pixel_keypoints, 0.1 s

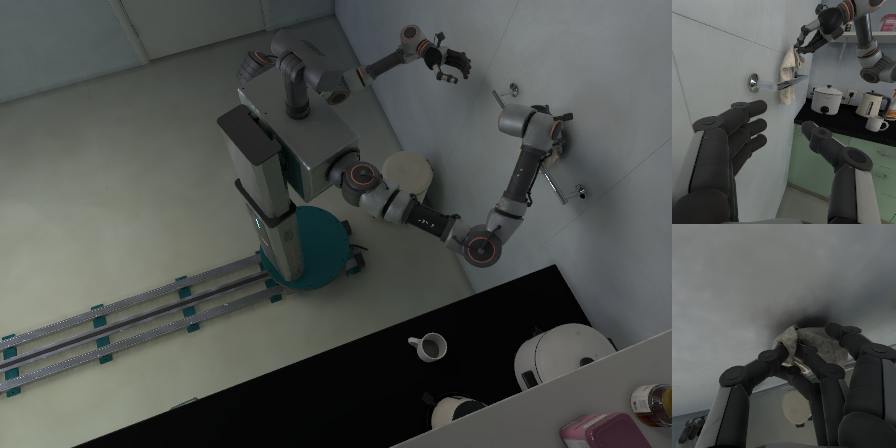R 619 -290 1317, 70 -12 71, 14 99 3, 0, tips 0 -3 142, 23 54 147, 0 13 150, -23 -10 140. L 423 -509 1559, 65 67 -36, -76 59 -26, 40, tips 0 30 145, 23 -28 147, 0 -28 146, -23 -28 146. Base. Camera 2329, 1 -40 -92

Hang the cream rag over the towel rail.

R691357516706351515708361513t500521486i500500500m500474488r500499499 L597248500615284499629269501t500500500i500501500m500500500r500499500 B500500500
